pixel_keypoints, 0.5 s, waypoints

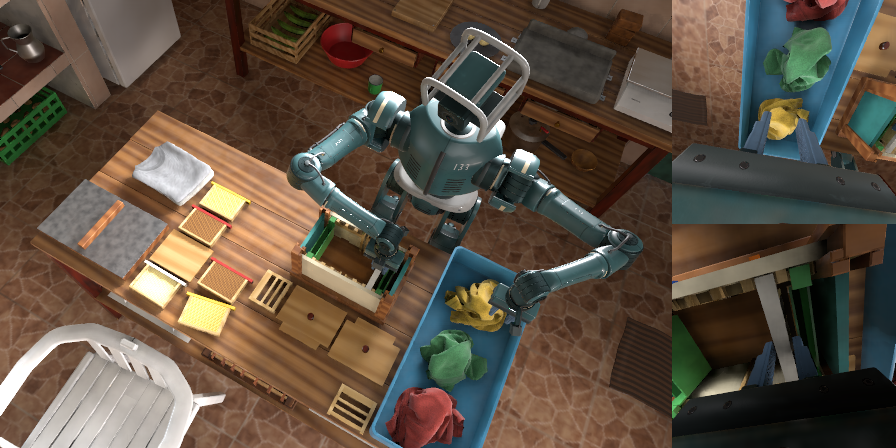R 137 138 1530, -6 48 87, 87 45 -19, 26. L 445 247 1318, -6 48 88, -87 -46 19, 36. Base. Camera 1548, 6 -48 -88

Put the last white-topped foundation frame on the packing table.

R548539500540562499545566502 L679612500 B500500500
